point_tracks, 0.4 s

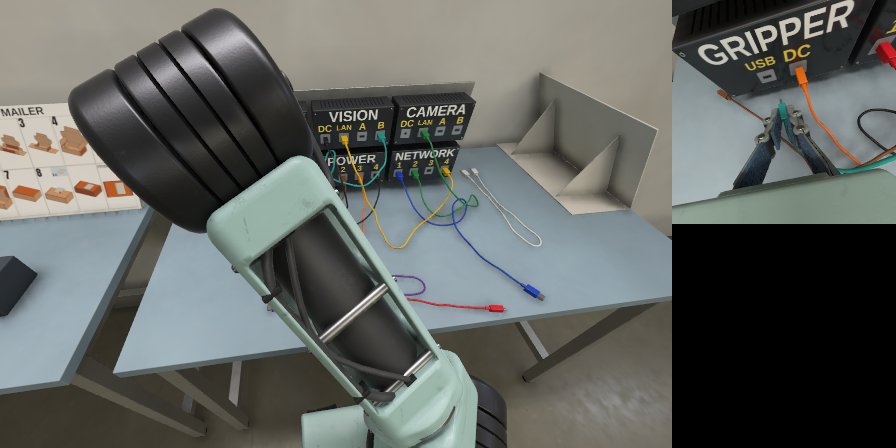R -178 -60 779, -9 4 99, 99 -11 10, 11. Base. Head -8 45. Camera 558, 0 -71 -71
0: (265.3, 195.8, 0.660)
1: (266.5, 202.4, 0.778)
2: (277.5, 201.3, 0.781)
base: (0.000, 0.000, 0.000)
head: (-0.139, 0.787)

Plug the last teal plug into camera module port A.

0: (258.1, 176.8, 0.556)
1: (263.3, 187.6, 0.675)
2: (271.5, 186.8, 0.677)
head: (-0.140, 0.789)
